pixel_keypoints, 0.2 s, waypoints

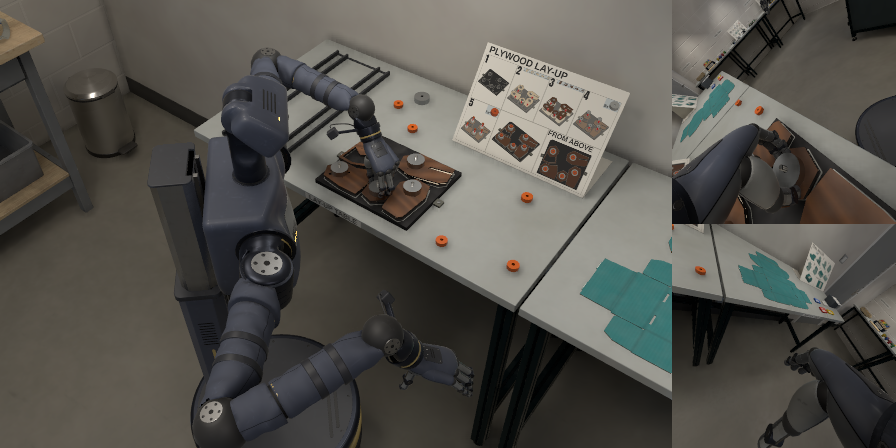R 191 308 1354, 4 69 72, 100 -9 3, 96, tips 15 -12 123, 21 106 124, 4 106 125, -13 107 122, -28 104 102. L 114 -101 1906, 4 69 73, -51 -61 61, 43, tips 15 -16 125, 24 -73 125, 6 -73 126, -10 -43 56, -22 -42 51. Base. Camera 1351, -4 -69 -72

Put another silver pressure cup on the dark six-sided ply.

R600682500t500500500i500500500r500500500 L540393500533433501548454498t500502500i500498500m500498500r500500500l501501501 B500500501
